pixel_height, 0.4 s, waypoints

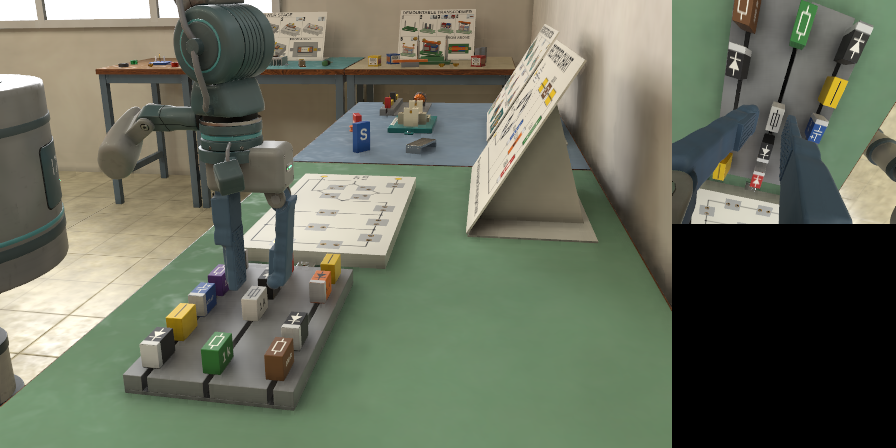R -110 291 690, 0 100 0, -98 0 21, 32. Base. Camera 356, -1 32 95, 100 2 0

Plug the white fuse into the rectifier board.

R245297039499500500500 B500500500
